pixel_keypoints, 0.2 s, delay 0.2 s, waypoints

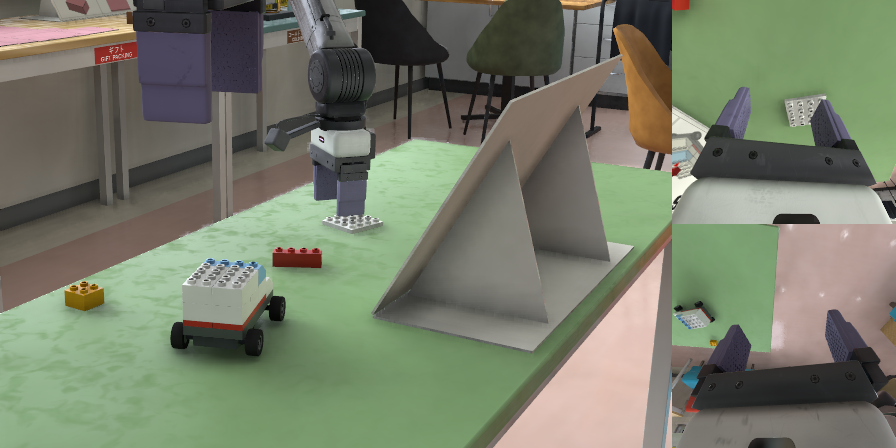R -78 -84 636, -1 96 29, -20 28 -94, 94. L 4 -35 1473, -2 96 29, -38 -27 89, 76. Base. Camera 1151, 2 -96 -29

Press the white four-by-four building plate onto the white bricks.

R366079500 L517343539493454531538475544 B500500500
